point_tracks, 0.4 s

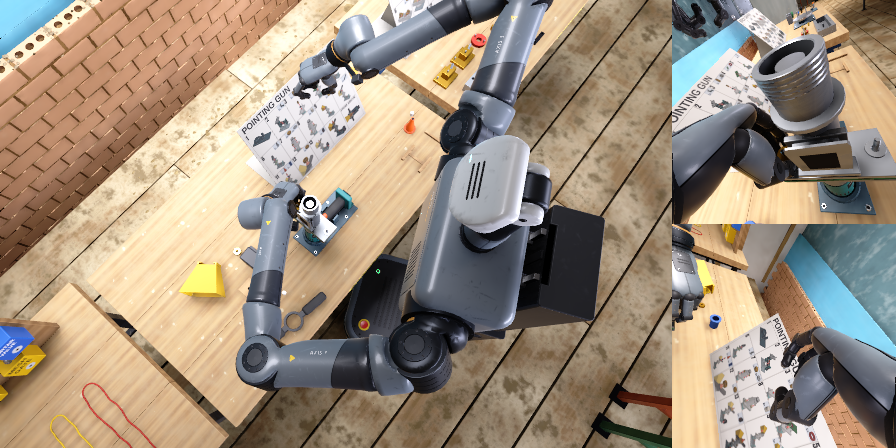R -55 -351 1120, -1 29 96, -100 5 -2, 16, tips 17 24 108, 26 68 109, 6 44 75, -13 40 66. L -112 -50 1187, 16 34 93, -29 91 -28, 16, tips 16 -32 122, 25 -66 124, 6 -63 123, -13 -40 63. Base. Camera 1302, 0 -29 -96
0: (312.7, 64.2, 1.005)
1: (321.4, 93.2, 1.120)
2: (308.2, 93.8, 1.119)
3: (0.017, 0.024, 0.108)
4: (0.026, 0.068, 0.109)
5: (0.006, 0.044, 0.075)
6: (-0.013, 0.040, 0.066)
10: (284.3, 188.2, 1.076)
11: (293.9, 211.3, 1.182)
12: (297.8, 200.1, 1.192)
13: (0.016, -0.032, 0.122)
14: (0.025, -0.066, 0.124)
15: (0.006, -0.063, 0.123)
16: (-0.013, -0.040, 0.063)
base: (0.000, 0.000, 0.000)

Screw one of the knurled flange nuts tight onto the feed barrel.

0: (313.0, 63.8, 1.006)
1: (321.6, 92.9, 1.121)
2: (308.5, 93.5, 1.120)
3: (0.017, 0.023, 0.108)
10: (288.6, 183.4, 1.079)
11: (293.1, 206.8, 1.185)
12: (299.3, 203.4, 1.188)
13: (0.018, -0.042, 0.120)
14: (0.025, -0.060, 0.123)
15: (0.006, -0.059, 0.122)
16: (-0.013, -0.040, 0.059)
